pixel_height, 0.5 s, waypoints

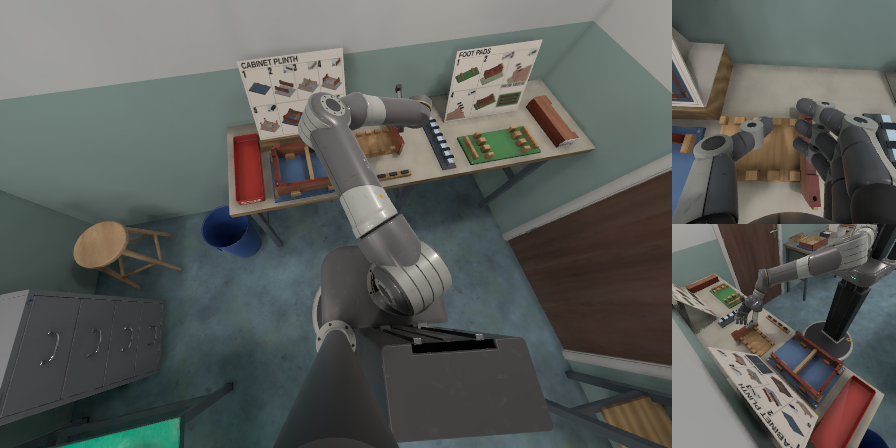R 233 745 818, -13 70 71, 98 -1 19, 29, tips 0 -27 176, 30 24 178, 0 25 178, -30 25 178. Base. Camera 904, 0 93 37, 100 0 0

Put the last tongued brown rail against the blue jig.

R396119121500499500499t500500501i500501500m500500501r500500501 B500500500
